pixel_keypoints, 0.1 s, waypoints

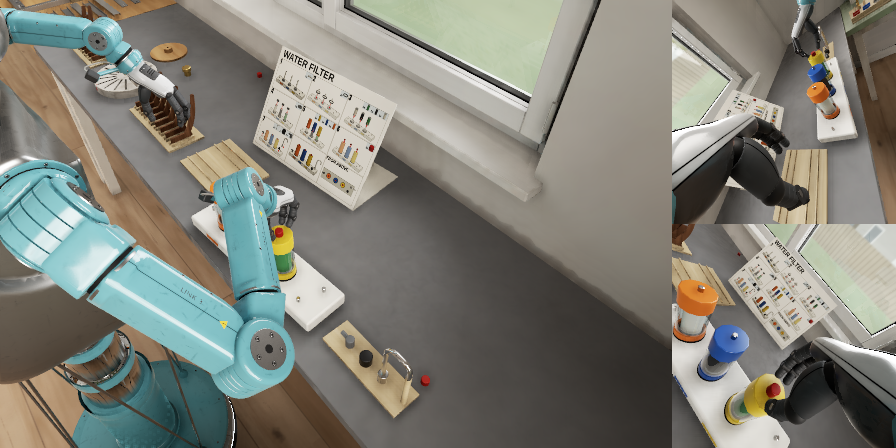R -120 8 1035, 0 68 73, 51 -63 59, 33, tips 15 23 124, 24 70 126, 6 71 125. L -418 -261 1222, 0 68 73, -98 -13 12, 62, tips 15 -8 125, 24 -85 126, 6 -85 126. Base. Camera 948, 0 -68 -73

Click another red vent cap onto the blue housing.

R450434461446510467462492461t500500500 L318276500314339500348344500t500500500i500499500m500500500 B500500500
